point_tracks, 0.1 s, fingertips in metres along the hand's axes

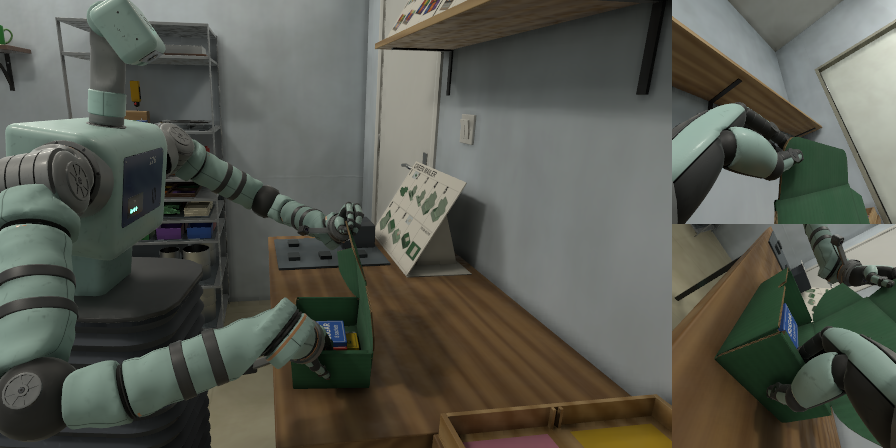R -17 245 770, 32 84 45, 11 -50 86, 5, tips 11 31 104, 14 46 104, 4 49 105. L 28 12 905, 5 45 -89, -40 83 40, 0, tips 19 -38 103, 17 -49 107, 4 -38 101. Camera 1276, 2 -96 -27
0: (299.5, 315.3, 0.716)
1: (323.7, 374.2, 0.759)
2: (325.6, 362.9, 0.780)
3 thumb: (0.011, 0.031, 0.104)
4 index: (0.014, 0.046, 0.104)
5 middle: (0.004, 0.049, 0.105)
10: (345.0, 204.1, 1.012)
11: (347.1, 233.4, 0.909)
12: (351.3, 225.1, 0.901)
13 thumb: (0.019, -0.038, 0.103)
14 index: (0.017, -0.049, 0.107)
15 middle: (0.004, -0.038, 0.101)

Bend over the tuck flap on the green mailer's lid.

0: (300.0, 316.2, 0.716)
1: (324.2, 374.0, 0.761)
2: (325.8, 364.7, 0.778)
3 thumb: (0.022, 0.058, 0.091)
4 index: (0.016, 0.032, 0.097)
5 middle: (0.004, 0.038, 0.099)
10: (345.0, 206.6, 1.013)
11: (347.1, 236.7, 0.910)
12: (350.7, 228.3, 0.902)
13 thumb: (0.006, -0.060, 0.089)
14 index: (0.015, -0.022, 0.092)
15 middle: (0.004, -0.036, 0.100)
